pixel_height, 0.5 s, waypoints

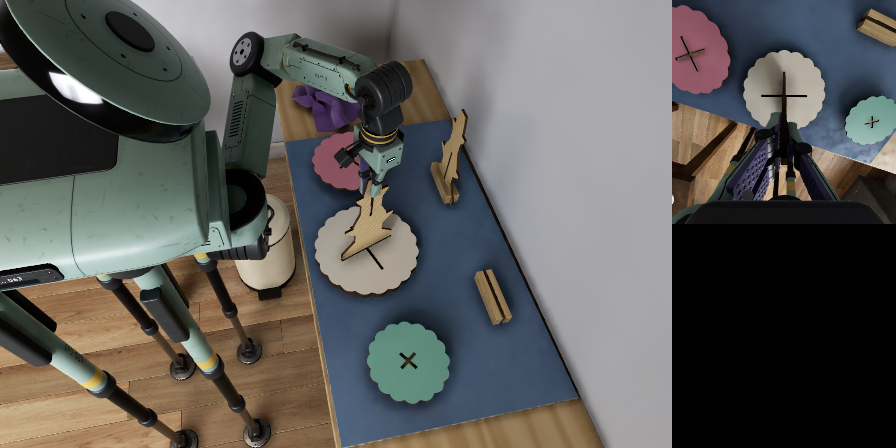R 76 741 599, 0 100 0, 51 0 -86, 5. Base. Camera 999, 0 82 57, 100 0 0

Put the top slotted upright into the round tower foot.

R372187254500500500495 B500500500
